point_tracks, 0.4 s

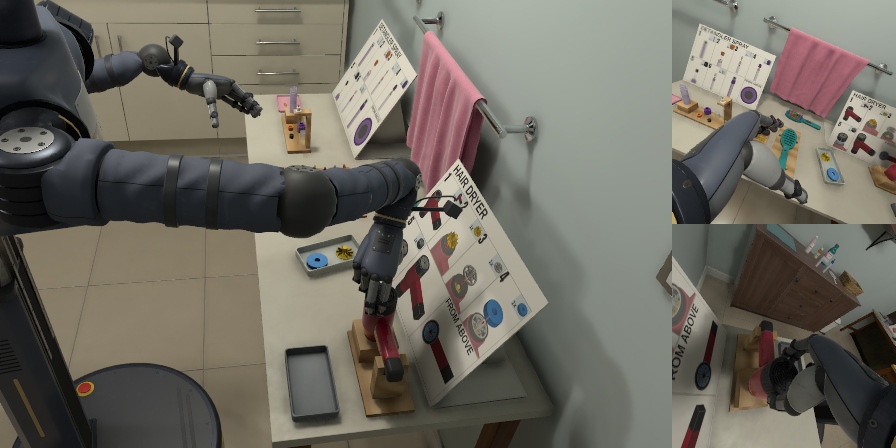R 83 134 1043, -6 77 63, -32 59 -75, 52, tips 17 13 124, 23 80 125, 6 81 125, -10 40 63, -21 39 57. L -232 -252 1325, 51 86 -8, -74 39 -55, 96, tips 15 12 123, 21 -106 124, 4 -106 125, -13 -107 122, -28 -104 102. Base. Camera 909, 6 -77 -63
0: (388.2, 247.4, 0.967)
1: (385.2, 283.1, 1.070)
2: (375.1, 309.8, 1.017)
3: (0.017, 0.013, 0.124)
4: (0.023, 0.080, 0.125)
5: (0.006, 0.081, 0.125)
6: (-0.010, 0.040, 0.063)
7: (-0.021, 0.039, 0.057)
10: (210.4, 71.9, 1.335)
11: (214.4, 122.0, 1.293)
12: (256.0, 107.9, 1.356)
13: (0.015, 0.012, 0.123)
14: (0.021, -0.106, 0.124)
15: (0.004, -0.106, 0.125)
16: (-0.013, -0.107, 0.122)
17: (-0.028, -0.104, 0.102)
base: (0.000, 0.000, 0.000)

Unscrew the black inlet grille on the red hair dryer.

0: (388.4, 247.5, 0.967)
1: (380.8, 285.1, 1.065)
2: (380.0, 307.6, 1.021)
3: (0.017, 0.049, 0.115)
4: (0.022, 0.060, 0.122)
5: (0.006, 0.062, 0.120)
6: (-0.010, 0.040, 0.059)
7: (-0.020, 0.040, 0.054)
10: (210.2, 71.8, 1.334)
11: (214.2, 122.0, 1.292)
12: (255.9, 107.8, 1.356)
